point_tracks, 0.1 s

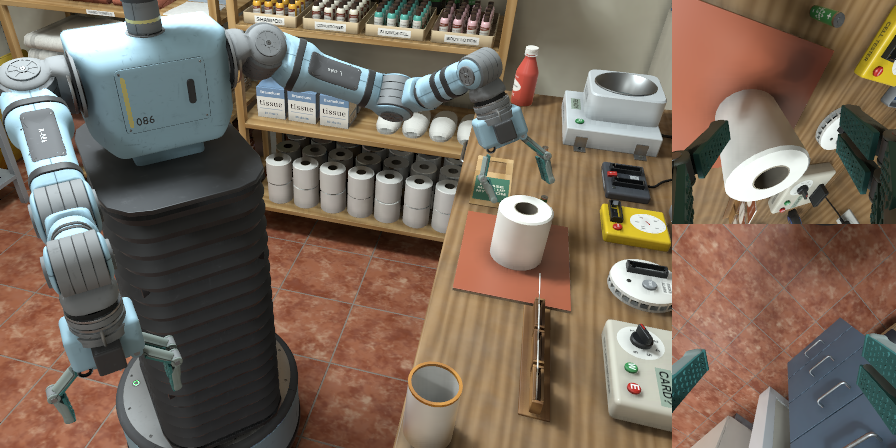R -279 228 768, -1 81 59, 88 -28 39, 120. L 344 -71 1094, 39 88 26, 92 -37 -14, 92. Camera 705, 1 -81 -59
0: (101.8, 333.1, 0.697)
1: (66.3, 418.2, 0.741)
2: (175.1, 376.5, 0.795)
10: (498.4, 125.9, 1.062)
11: (547.7, 173.9, 1.086)
12: (490.1, 196.4, 1.102)

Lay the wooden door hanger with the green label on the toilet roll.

0: (101.9, 333.4, 0.697)
1: (66.4, 418.5, 0.741)
2: (175.2, 376.8, 0.795)
10: (489.7, 131.2, 1.072)
11: (541.5, 171.0, 1.102)
12: (492.0, 197.5, 1.122)
